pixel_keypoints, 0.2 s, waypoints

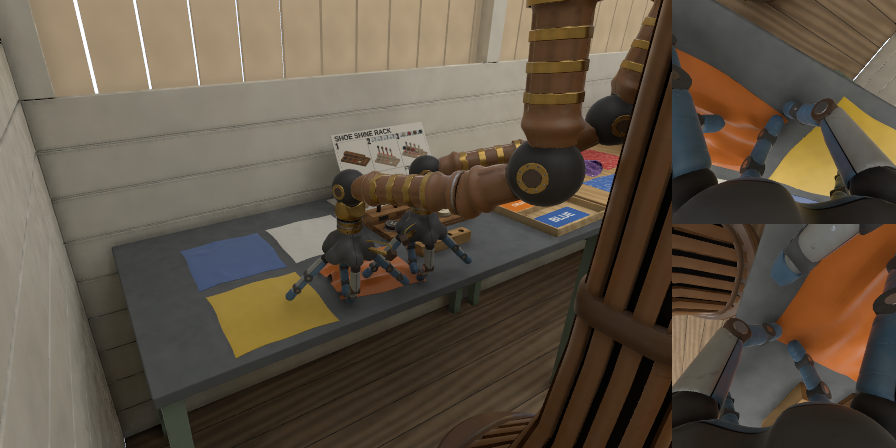R 221 129 1187, 1 91 42, -23 -41 88, 17, tips 0 -17 178, 144 0 159, 1 19 179, -146 0 158. L 32 174 1092, 1 90 43, 22 42 -88, 9, tips 0 12 178, 146 0 157, -2 -16 181, -146 0 157. Base. Camera 640, -1 -91 -42

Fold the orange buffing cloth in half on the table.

R585512498586579495578566501t500498501i502500498m500499500r500500500 L515546491516612493515606486t500499500i500500500m502504499r500500500 B500500500
